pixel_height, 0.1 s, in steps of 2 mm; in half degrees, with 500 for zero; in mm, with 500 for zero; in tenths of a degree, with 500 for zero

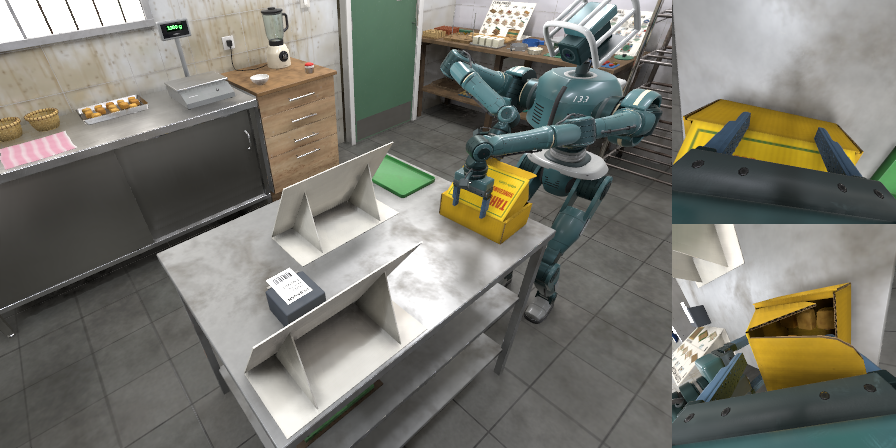R 436 674 1134, -47 78 -40, 59 62 51, 110. L 382 726 1019, 0 100 0, -64 0 77, 90. Base. Camera 1634, -4 60 80, 100 6 0

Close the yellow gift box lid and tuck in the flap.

R480170483500500500500 L468207454500501500500 B500500500
